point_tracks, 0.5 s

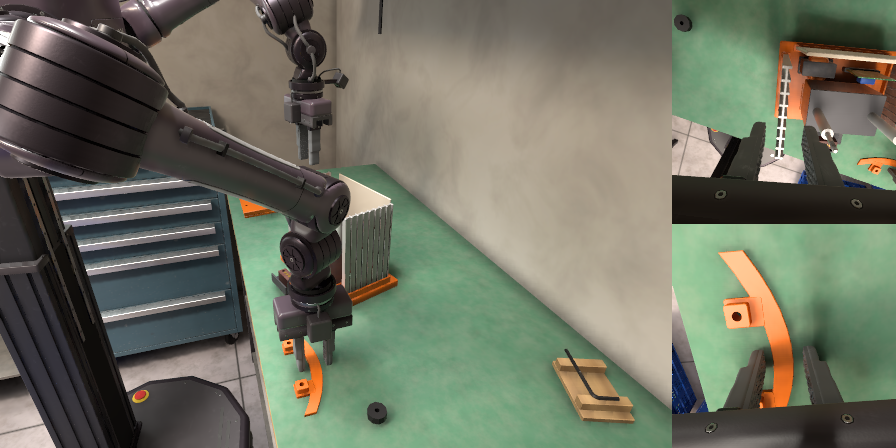R -35 217 659, 0 89 47, 95 -14 28, 34. L -57 -143 860, 0 89 46, 57 38 -73, 32. Base. Camera 1329, 0 -89 -46
0: (311.4, 298.1, 0.603)
1: (297.1, 361.8, 0.651)
2: (329.3, 353.9, 0.666)
10: (306.0, 96.2, 0.805)
11: (314.4, 158.4, 0.841)
12: (301.3, 151.9, 0.879)
base: (0.000, 0.000, 0.000)

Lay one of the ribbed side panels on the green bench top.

0: (311.0, 294.1, 0.598)
1: (296.5, 358.6, 0.647)
2: (329.1, 350.7, 0.662)
10: (305.8, 103.9, 0.813)
11: (314.1, 165.1, 0.850)
12: (301.2, 158.4, 0.888)
